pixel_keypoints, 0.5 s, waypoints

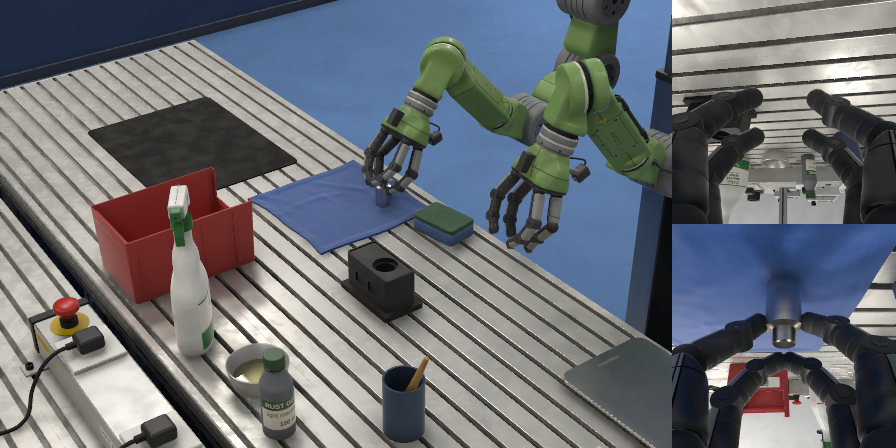R 80 -79 2033, -47 88 9, 60 39 -69, 22, tips 18 -19 146, 18 19 146, -18 4 146, -18 -5 146. L 276 17 1699, -36 88 32, 43 46 -78, 33, tips 18 25 147, 18 -24 146, -18 -24 146, -18 24 146. Camera 1055, -3 -85 -52

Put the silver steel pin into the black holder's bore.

R572315463537400461546407466t500523489i500466483m500465476r500534477 L706412500685528499664502501t500500499i500500500m500500500r500500500
